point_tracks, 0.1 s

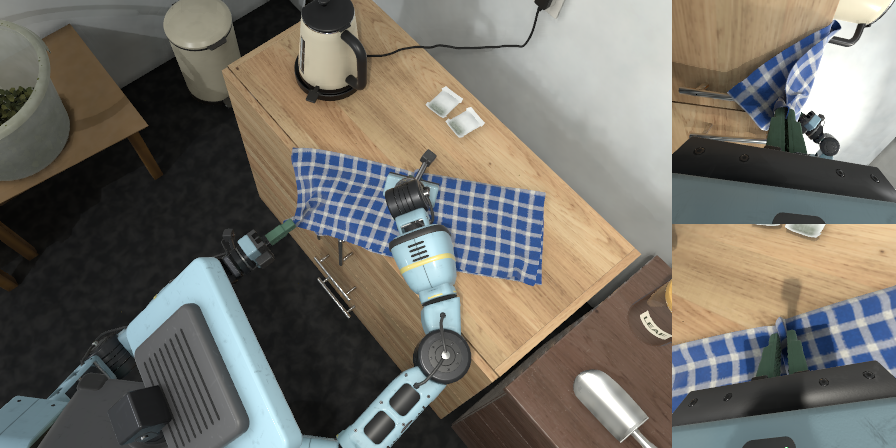R 181 -98 1390, 20 -25 95, 96 25 -13, 11. L -111 3 1441, 80 -59 9, -13 -32 -94, 2. Camera 1767, -2 -40 -92
0: (409.4, 190.9, 1.276)
1: (407.1, 178.9, 1.392)
2: (420.0, 182.1, 1.388)
10: (247.6, 254.2, 1.430)
11: (287.7, 222.9, 1.431)
12: (289.5, 225.9, 1.452)

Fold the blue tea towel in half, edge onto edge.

0: (409.5, 191.5, 1.281)
1: (408.0, 180.1, 1.396)
2: (418.8, 182.8, 1.393)
10: (247.7, 254.1, 1.431)
11: (287.8, 222.9, 1.432)
12: (289.5, 225.7, 1.452)
